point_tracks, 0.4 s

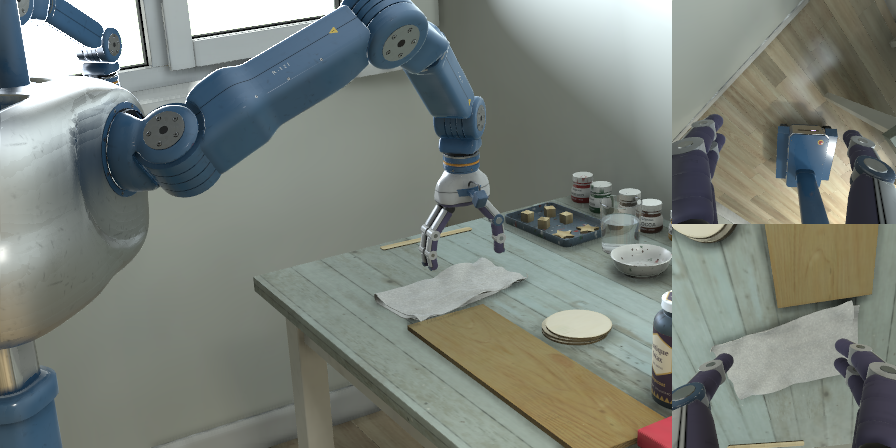R 217 47 1793, 7 94 34, -94 18 -30, 112, tips 0 -66 146, 12 63 147, -12 64 147. L -439 -123 2116, 7 94 34, 95 4 -32, 126, tips 0 75 145, 12 -74 147, -12 -74 147. Camera 759, -8 -94 -34
0: (461.1, 183.4, 1.752)
1: (498.2, 243.6, 1.813)
2: (427.7, 258.5, 1.773)
3: (0.000, -0.066, 0.146)
4: (0.012, 0.063, 0.147)
5: (-0.012, 0.064, 0.147)
10: (105.7, 102.2, 2.076)
11: (147.2, 161.8, 2.093)
12: (82.6, 160.2, 2.140)
13: (0.000, 0.075, 0.145)
14: (0.012, -0.074, 0.147)
15: (-0.012, -0.074, 0.147)

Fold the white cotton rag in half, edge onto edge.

0: (458.9, 184.4, 1.759)
1: (491.7, 244.7, 1.820)
2: (430.0, 258.7, 1.781)
3: (0.000, -0.056, 0.146)
4: (0.012, 0.054, 0.147)
5: (-0.012, 0.056, 0.147)
10: (105.7, 102.3, 2.076)
11: (147.2, 161.9, 2.094)
12: (82.7, 160.3, 2.140)
